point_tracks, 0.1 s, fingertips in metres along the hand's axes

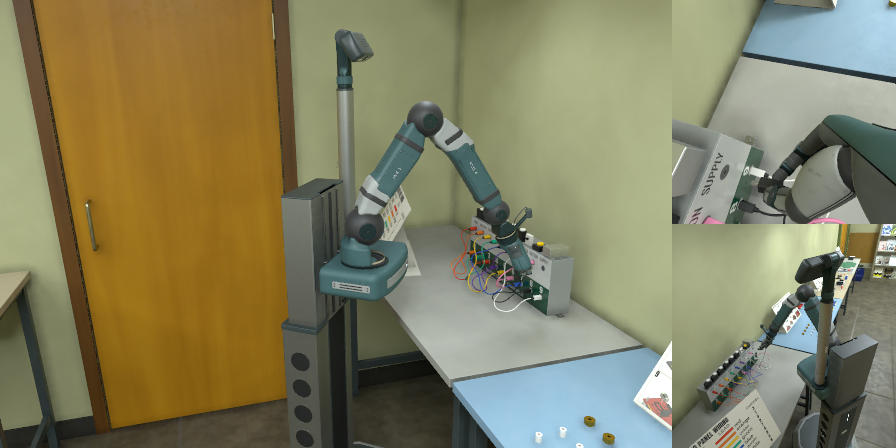R 595 139 1682, 44 41 80, 16 84 -52, 1, tips 16 35 123, 16 56 124, 7 46 62. Base. Camera 812, -3 -95 -30
0: (518.6, 253.4, 1.587)
1: (524.0, 264.5, 1.688)
2: (526.3, 270.4, 1.677)
3 thumb: (0.016, 0.035, 0.123)
4 index: (0.016, 0.056, 0.124)
5 middle: (0.007, 0.046, 0.062)
base: (0.000, 0.000, 0.000)

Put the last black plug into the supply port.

0: (520.1, 256.0, 1.595)
1: (528.1, 265.4, 1.694)
2: (530.1, 271.1, 1.684)
3 thumb: (0.018, 0.050, 0.118)
4 index: (0.019, 0.041, 0.118)
5 middle: (0.007, 0.046, 0.063)
